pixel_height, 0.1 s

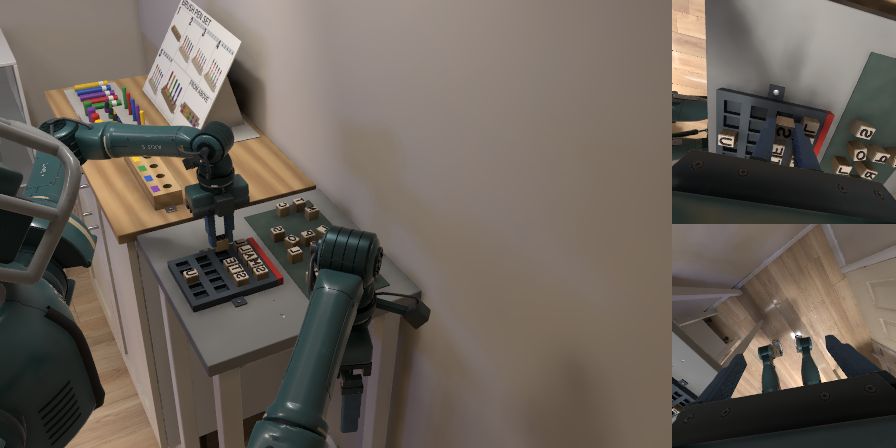R 31 668 613, 0 100 0, 14 0 -99, 110. L -198 785 1095, 0 100 0, 87 0 49, 23. Base. Camera 837, 2 56 83, 100 -3 0

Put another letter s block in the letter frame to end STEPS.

R341385169 L220241042500499500491 B500500500
